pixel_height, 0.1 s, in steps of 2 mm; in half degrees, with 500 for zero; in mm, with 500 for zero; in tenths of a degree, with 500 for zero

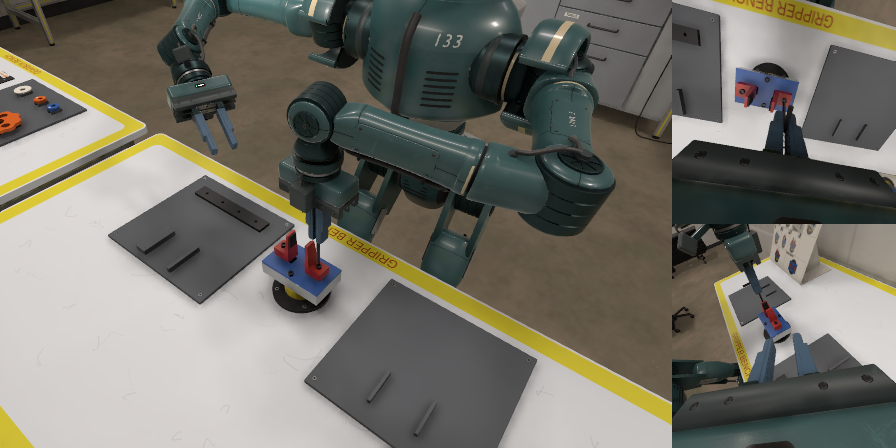R -188 439 670, 44 50 -74, -86 0 -51, 25. L -15 488 502, 0 100 0, 79 0 -61, 4. Base. Camera 1459, 2 68 73, 100 -3 0

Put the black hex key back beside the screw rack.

R222143510 L318230488500500500496
